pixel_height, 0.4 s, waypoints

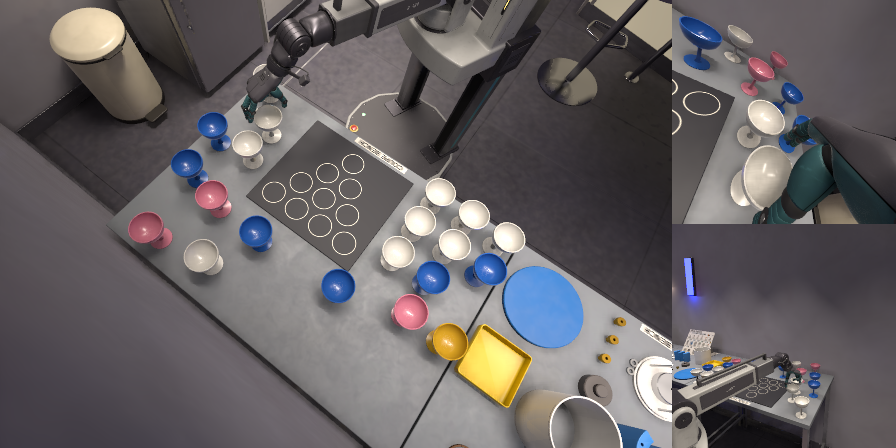R -164 854 669, 0 100 0, -88 0 -48, 93, tips 15 -10 122, 24 103 119, 6 105 123, -9 32 78, -19 32 71. Base. Camera 981, 5 94 34, 100 -5 0

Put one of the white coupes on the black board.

R266111120500500500500t500500500i500500500m499500500r500500500l501500500 B500500500
